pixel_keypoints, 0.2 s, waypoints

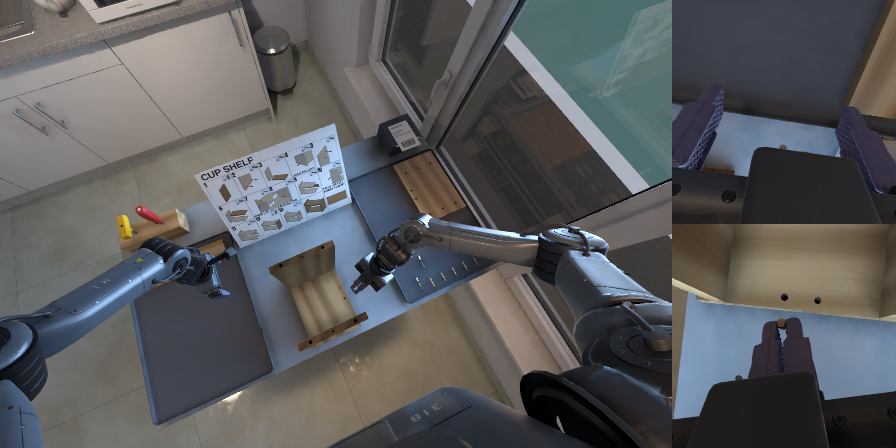R 64 192 876, -44 60 67, -64 -73 24, 6. L -352 166 872, 1 32 95, -39 -87 30, 94. Base. Camera 965, 0 -33 -94

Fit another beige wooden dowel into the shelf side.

R535570509516603509512597507 L366570500 B500500500
